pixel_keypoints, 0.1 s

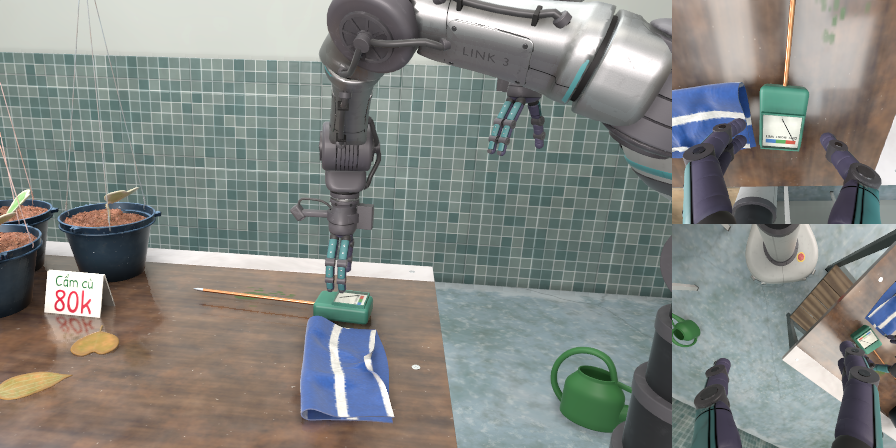R 248 -108 755, -3 95 30, -78 16 -60, 83, tips 0 -50 96, 8 49 97, -8 49 97. L 8 67 746, -3 96 29, 22 -28 94, 59, tips 0 35 96, 8 -35 96, -8 -35 96. Camera 343, 3 -96 -29

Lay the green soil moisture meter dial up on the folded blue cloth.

R692242500 L506469507509581504498614510t500500500i500500501m500500501
